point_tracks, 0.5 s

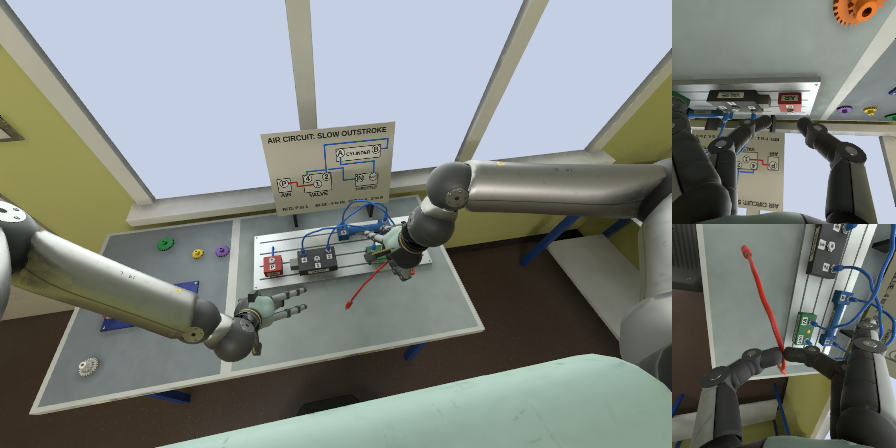R 135 91 679, -12 38 92, -39 -87 31, 0, tips 0 -11 130, 23 87 141, 0 7 132, -23 82 143. L -191 202 740, 0 -6 100, -100 1 0, 29, tips 0 24 145, 23 -102 129, 0 -22 146, -23 -102 129. Base. Camera 844, 0 -62 -79
0: (405.8, 244.3, 0.569)
1: (390.4, 262.8, 0.675)
2: (386.8, 255.5, 0.682)
3: (0.000, -0.011, 0.130)
4: (0.023, 0.087, 0.141)
5: (0.000, 0.007, 0.132)
6: (-0.023, 0.082, 0.143)
10: (252.0, 314.2, 0.620)
11: (256.3, 296.8, 0.740)
12: (274.2, 296.6, 0.740)
13: (0.000, 0.024, 0.145)
14: (0.023, -0.102, 0.129)
15: (0.000, -0.022, 0.146)
16: (-0.023, -0.102, 0.129)
base: (0.000, 0.000, 0.000)

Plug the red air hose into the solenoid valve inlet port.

0: (405.8, 244.3, 0.569)
1: (390.5, 262.8, 0.675)
2: (386.8, 255.5, 0.682)
3: (0.000, -0.007, 0.127)
4: (0.023, 0.091, 0.138)
5: (0.000, 0.000, 0.127)
10: (252.0, 314.2, 0.620)
11: (256.3, 296.8, 0.740)
12: (274.3, 296.7, 0.740)
16: (-0.023, -0.103, 0.129)
